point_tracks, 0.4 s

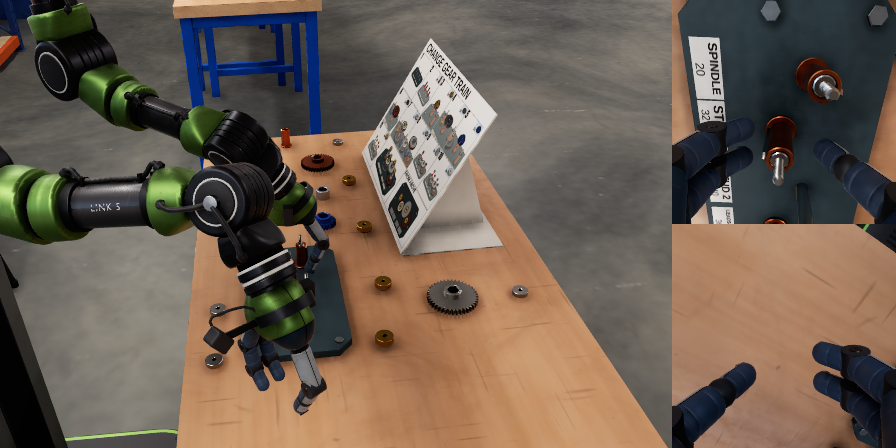R -59 190 771, 2 85 53, -67 -39 64, 40, tips 0 -29 145, 12 28 147, -12 28 146. L -74 69 1109, 2 86 51, 100 -5 5, 42, tips 0 30 146, 12 -29 147, -12 -29 147. Base. Camera 698, -2 -85 -53
0: (277.6, 306.1, 0.707)
1: (300.6, 401.4, 0.752)
2: (268.6, 373.4, 0.790)
3: (0.000, -0.029, 0.145)
4: (0.012, 0.028, 0.147)
5: (-0.012, 0.028, 0.146)
10: (286.7, 201.5, 1.047)
11: (309.3, 263.5, 1.111)
12: (272.0, 265.6, 1.107)
13: (0.000, 0.030, 0.146)
14: (0.012, -0.029, 0.147)
15: (-0.012, -0.029, 0.147)
base: (0.000, 0.000, 0.000)

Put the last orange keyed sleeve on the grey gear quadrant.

0: (277.6, 306.1, 0.707)
1: (300.6, 401.5, 0.752)
2: (268.5, 373.3, 0.790)
4: (0.012, 0.029, 0.147)
10: (285.3, 172.3, 1.022)
11: (308.7, 236.1, 1.089)
12: (270.4, 239.1, 1.084)
13: (0.000, 0.031, 0.146)
